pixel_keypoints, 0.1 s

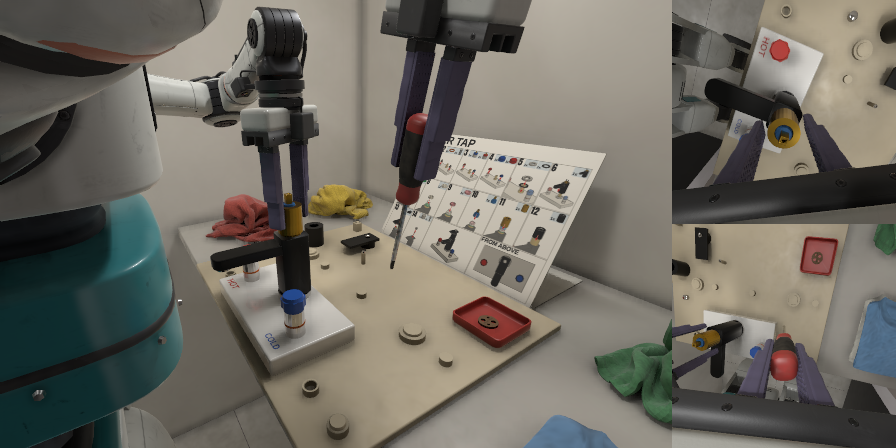R 87 -69 391, -9 85 52, 52 49 -70, 29. L -75 -15 569, 2 93 36, 47 -33 82, 55. Base. Camera 382, -2 -93 -36

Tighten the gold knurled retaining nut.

R604225500571400475583410526 L447372500467474505438497495 B500500500
